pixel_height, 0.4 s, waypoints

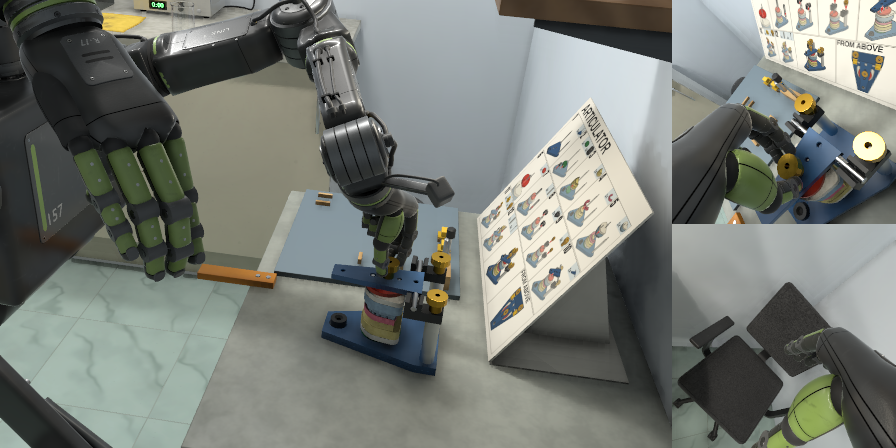R -128 266 456, 0 100 0, 73 0 -68, 96, tips 15 -12 123, 21 106 124, 4 106 125, -13 107 122, -28 104 102. L 107 514 809, 0 100 0, -51 0 -86, 21, tips 15 -29 124, 24 -65 125, 6 -64 125, -10 -40 61, -21 -40 55. Base. Camera 645, 3 49 87, 100 -7 0

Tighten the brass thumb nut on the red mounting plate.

R138218379500500500500 L389261130500583499485t501487497i499505499m500507498r500499497l500499497 B500500500
